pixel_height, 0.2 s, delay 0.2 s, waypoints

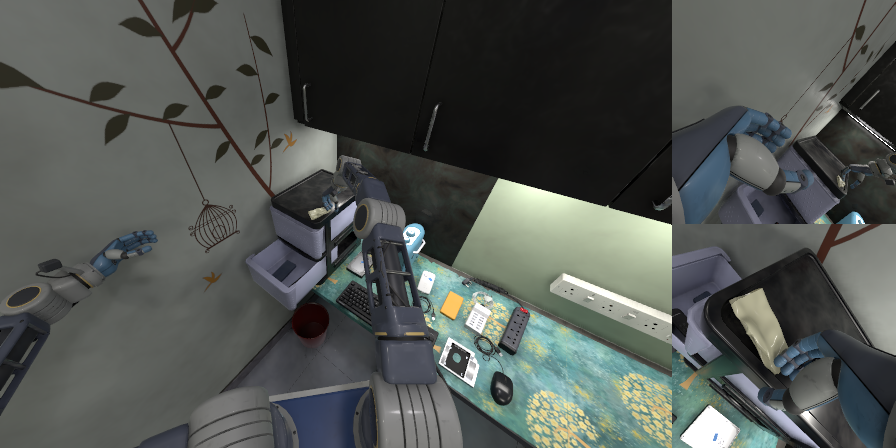R -17 570 761, 15 98 -13, -77 20 60, 28, tips 13 19 104, 18 60 105, 3 60 105, -11 60 103. L -503 426 423, 90 0 44, 44 0 -90, 44, tips 12 -11 104, 18 -68 106, 3 -68 105, -11 -68 102. Camera 999, 0 65 76, 100 0 0

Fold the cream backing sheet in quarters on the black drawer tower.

R332209426500500500501t500501499i500500500m500500500r500501500 L147240573500499500501t500500500i500500500m500500500r500499500
